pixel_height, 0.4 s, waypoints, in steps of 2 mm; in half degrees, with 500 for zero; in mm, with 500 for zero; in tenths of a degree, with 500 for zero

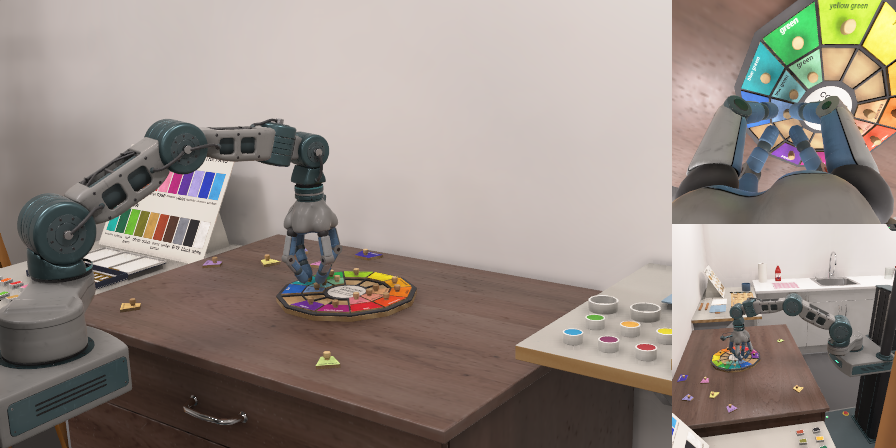R -75 602 1972, 0 100 0, 54 0 -84, 28, tips 0 -24 157, 23 0 157, 0 24 157, -24 0 157. Base. Camera 1508, -1 25 97, 100 5 0

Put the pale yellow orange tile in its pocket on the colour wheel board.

R276270457499491500512t500494500i507500500m500506500r495500500 B500500500
